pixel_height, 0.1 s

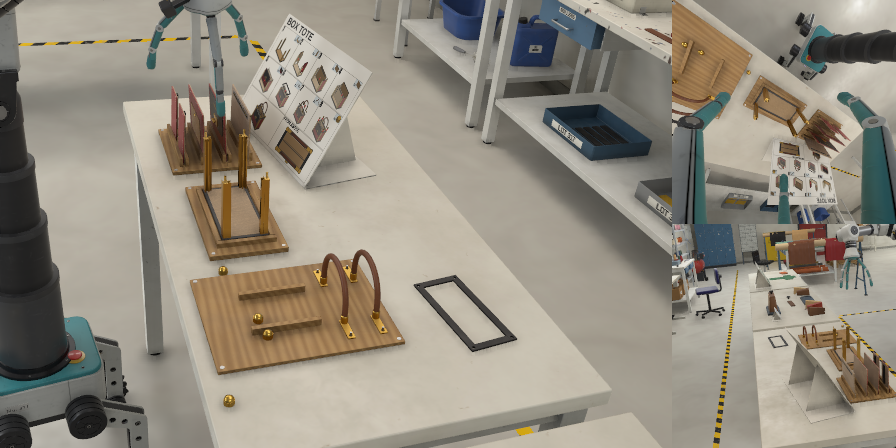R -186 542 1340, -4 96 29, -38 -28 88, 175, tips 0 -96 200, 83 48 200, -83 48 200. Base. Camera 909, 4 53 85, 100 -8 0

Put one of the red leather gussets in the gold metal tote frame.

R202077350510493502500
